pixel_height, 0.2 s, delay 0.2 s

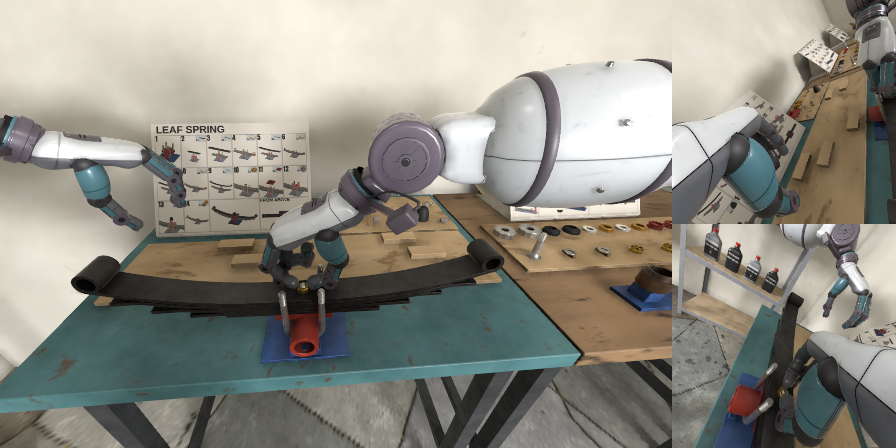R -53 298 304, -7 100 1, -99 -7 13, 3, tips 21 41 133, 27 74 135, 9 56 79. L -335 224 426, 19 96 18, -69 26 -68, 57, tips 21 -19 153, 30 -97 155, 6 -96 155. Base. Head -4 31. Camera 394, 0 52 86, 100 0 0

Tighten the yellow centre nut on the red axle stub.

R303286094500519500497t506516492i503484491m500500500 L155208169500500500499t500500500i500500500m500500500 B500500500
